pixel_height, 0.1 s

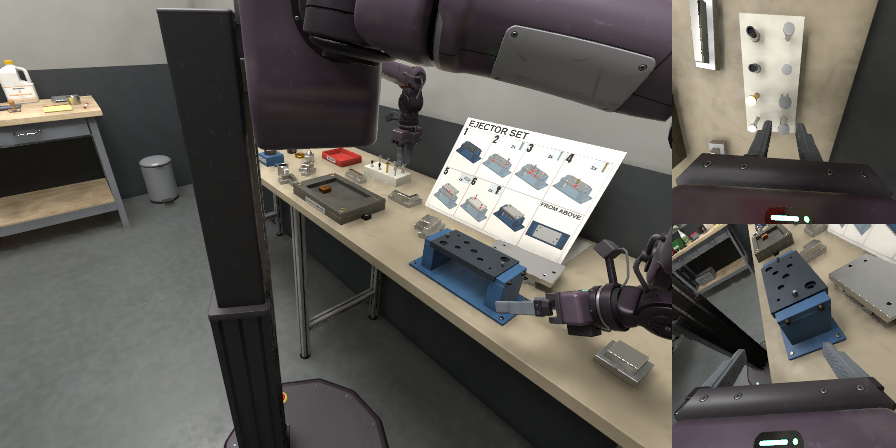R 346 443 485, -50 57 65, 86 28 42, 110. L 253 433 1230, 0 100 0, 80 0 61, 34. Base. Camera 510, 0 49 87, 100 -1 0

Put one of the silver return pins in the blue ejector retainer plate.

R522304067 L403161077 B500500500
